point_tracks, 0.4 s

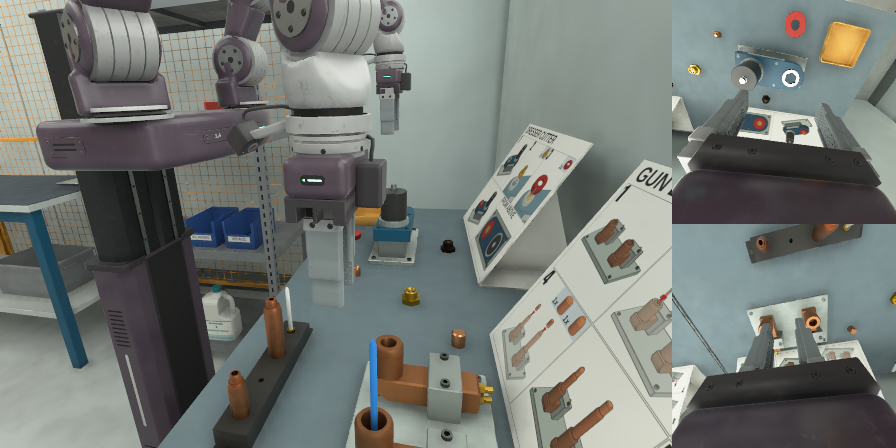R -2 54 350, 3 95 33, 25 -32 91, 32. L 126 -224 863, 6 95 31, 25 -32 91, 94. Base. Camera 350, -5 -95 -32
0: (328.8, 152.2, 0.311)
1: (325.1, 294.7, 0.326)
2: (339.6, 268.8, 0.373)
10: (388.9, 70.4, 0.825)
11: (392.1, 124.3, 0.915)
12: (386.3, 128.2, 0.810)
base: (0.000, 0.000, 0.000)

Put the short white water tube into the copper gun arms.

0: (293.1, 160.8, 0.403)
1: (291.9, 271.5, 0.418)
2: (306.9, 253.2, 0.466)
10: (389.1, 70.4, 0.825)
11: (392.3, 124.3, 0.915)
12: (386.5, 128.3, 0.810)
